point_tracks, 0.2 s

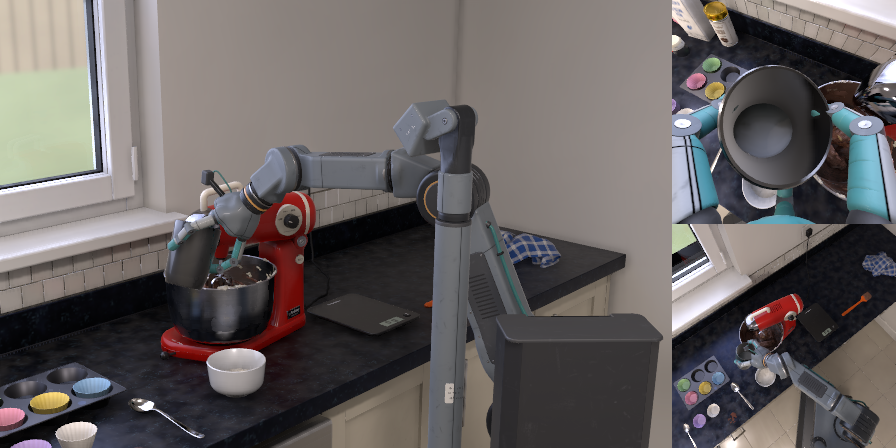R -264 48 1752, -72 59 38, 56 15 82, 83, tips 0 -63 146, 36 22 146, -37 23 146. Camera 773, 1 -96 -26
0: (239.4, 211.1, 1.707)
1: (178.0, 244.7, 1.709)
2: (214.7, 251.9, 1.794)
3: (0.000, -0.063, 0.146)
4: (0.036, 0.022, 0.146)
5: (-0.037, 0.023, 0.146)

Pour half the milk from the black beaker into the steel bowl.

0: (248.1, 215.5, 1.734)
1: (186.0, 243.2, 1.729)
2: (214.3, 258.6, 1.798)
3: (0.000, -0.036, 0.145)
4: (0.021, 0.000, 0.140)
5: (-0.025, 0.004, 0.141)
